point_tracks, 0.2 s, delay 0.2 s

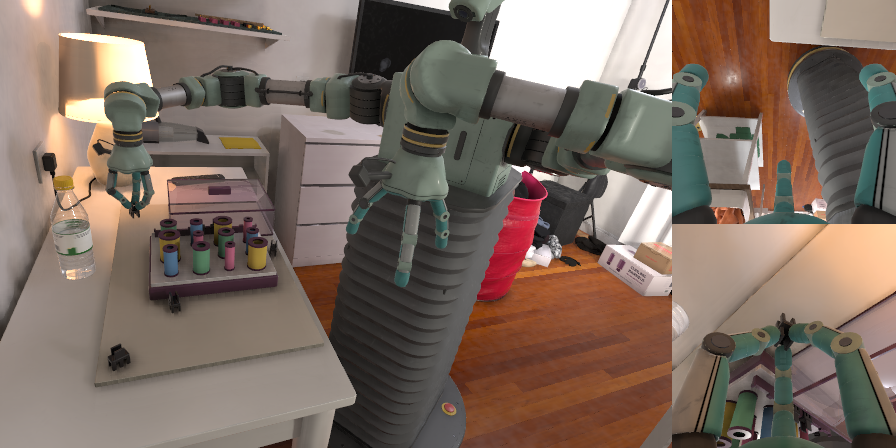R -492 -52 980, -15 88 45, 74 -21 64, 13, tips 0 -13 145, 13 7 146, -14 7 145. L 94 33 603, -14 88 45, -81 -36 46, 142, tips 0 82 147, 71 -41 147, -71 -41 147. Base. Camera 553, 14 -88 -45
0: (128.8, 154.5, 0.925)
1: (125.7, 202.8, 0.969)
2: (140.0, 200.5, 0.990)
3: (0.000, -0.013, 0.145)
4: (0.013, 0.007, 0.146)
5: (-0.014, 0.007, 0.145)
10: (415.7, 169.6, 0.549)
11: (352.3, 225.6, 0.640)
12: (448.5, 267.2, 0.566)
13: (0.000, 0.082, 0.147)
14: (0.071, -0.041, 0.147)
15: (-0.071, -0.041, 0.147)
base: (0.000, 0.000, 0.000)

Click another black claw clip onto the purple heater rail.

0: (146.7, 155.6, 0.892)
1: (146.9, 206.1, 0.936)
2: (152.8, 203.1, 0.954)
3: (0.000, -0.006, 0.141)
4: (-0.001, 0.001, 0.139)
5: (-0.001, 0.001, 0.139)
10: (415.9, 169.4, 0.549)
11: (352.5, 225.4, 0.640)
12: (448.5, 267.0, 0.566)
